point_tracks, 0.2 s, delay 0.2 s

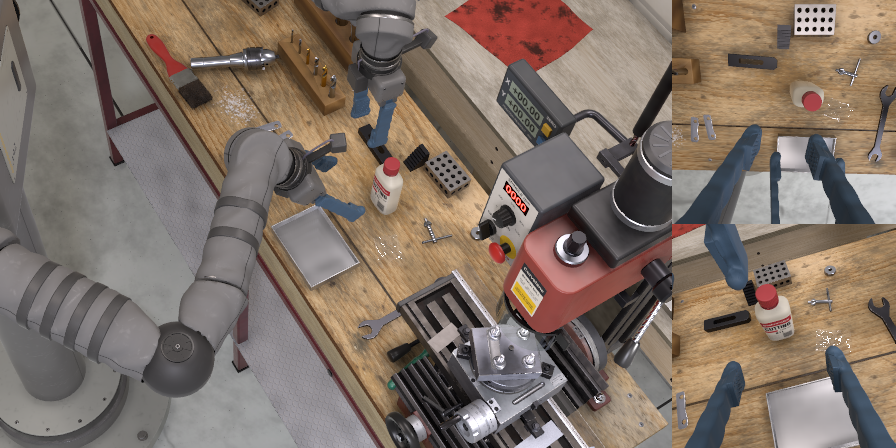R 7 -61 1682, 50 15 85, 44 81 -40, 90. L 56 -167 1655, -7 52 85, 42 79 -45, 50. Camera 1543, 8 -51 -86
0: (301.8, 173.2, 1.579)
1: (325.1, 161.6, 1.704)
2: (353.6, 213.3, 1.660)
10: (375.8, 75.6, 1.553)
11: (377.7, 138.4, 1.639)
12: (359.5, 107.3, 1.670)

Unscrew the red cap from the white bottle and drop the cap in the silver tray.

0: (308.4, 183.2, 1.609)
1: (334.6, 162.6, 1.728)
2: (368.8, 210.1, 1.684)
10: (396.9, 95.9, 1.564)
11: (400.0, 156.6, 1.651)
12: (378.9, 126.4, 1.682)
